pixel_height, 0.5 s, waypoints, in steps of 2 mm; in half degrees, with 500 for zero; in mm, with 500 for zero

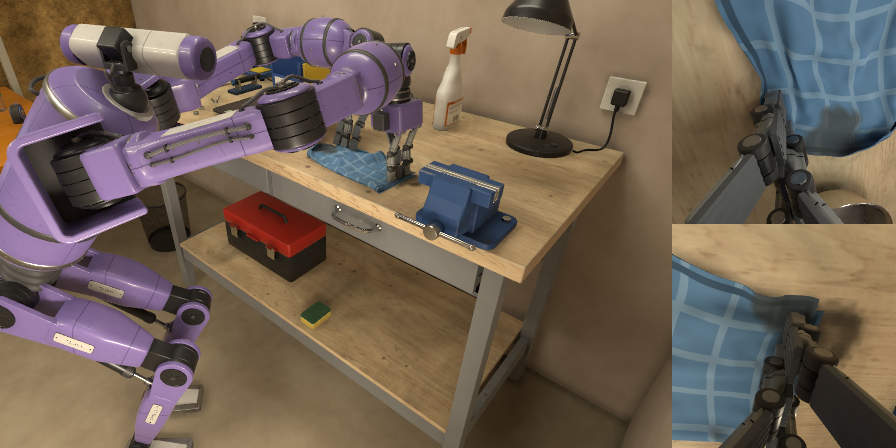R 146 480 953, 9 99 -10, 67 -14 -73, 0. L 26 480 1127, -21 95 -23, -61 -31 -73, 0. Camera 1397, 0 55 84, 100 0 0

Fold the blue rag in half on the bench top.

R405172457500491500500 L345142457
